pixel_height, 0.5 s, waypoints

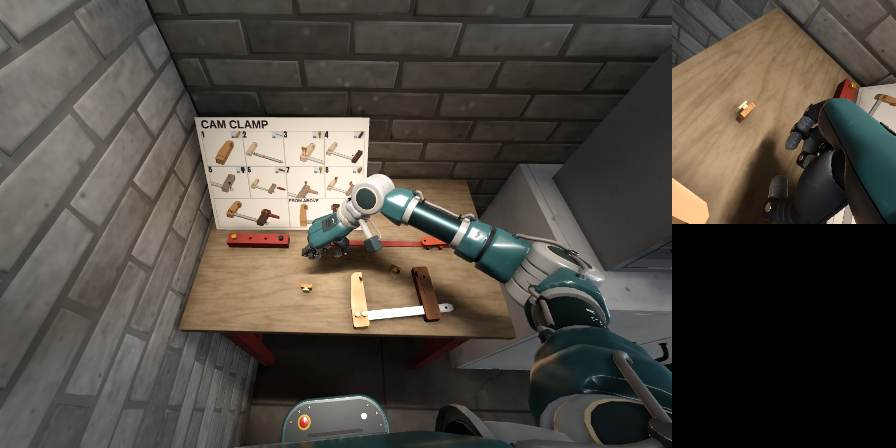R -23 622 331, 3 100 -4, -99 2 -12, 17, tips 17 24 107, 17 69 108, 6 43 74, -9 40 66, -21 39 59. Base. Head -5 55. Camera 675, 0 82 57, 100 0 0

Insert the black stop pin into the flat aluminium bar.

R294240053504575500500t500500500i500500500m500500500r500500500l500500500
